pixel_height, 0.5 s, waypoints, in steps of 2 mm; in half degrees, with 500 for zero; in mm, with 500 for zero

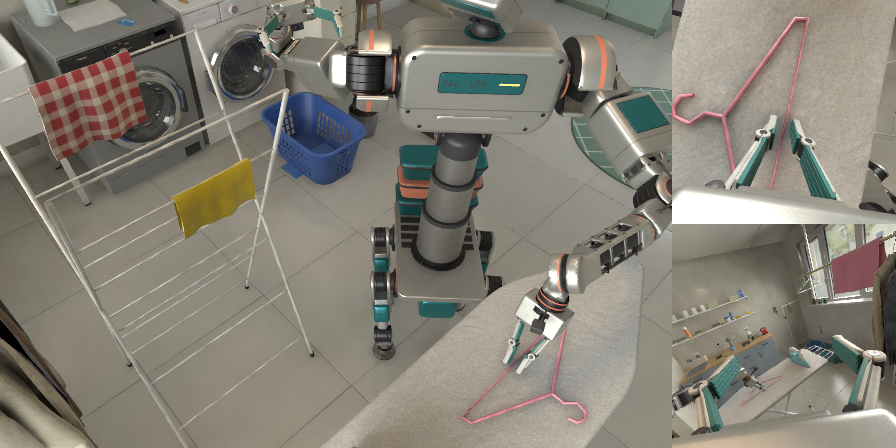R -68 545 1049, 24 7 -97, -97 12 -23, 144. L 415 1112 605, -24 94 -25, -68 3 73, 23. Camera 2013, 0 73 69, 100 0 0

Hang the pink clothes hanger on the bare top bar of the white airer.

R304040734500500500501 L515359452500500500477
